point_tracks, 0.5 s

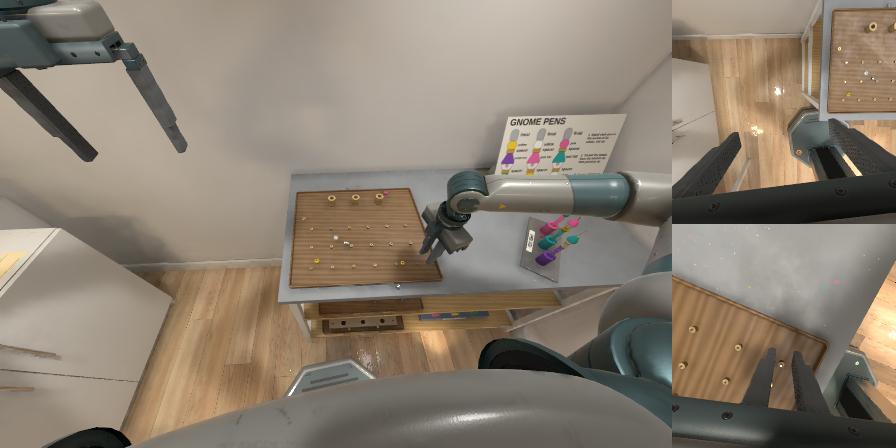R 275 94 674, 1 62 78, 30 75 -59, 24. L -327 -124 362, 0 62 79, 98 -14 11, 128. Base. Camera 1457, 0 -62 -79
0: (441.2, 230.7, 0.579)
1: (422.6, 248.4, 0.687)
2: (430.6, 260.5, 0.661)
10: (61.6, 56.8, 0.268)
11: (181.2, 141.5, 0.370)
12: (81.8, 150.8, 0.354)
base: (0.000, 0.000, 0.000)

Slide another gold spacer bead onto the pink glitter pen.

0: (414.3, 234.6, 0.592)
1: (399.8, 251.5, 0.699)
2: (406.9, 263.4, 0.673)
10: (61.1, 57.0, 0.268)
11: (180.9, 141.6, 0.370)
12: (81.5, 151.0, 0.354)
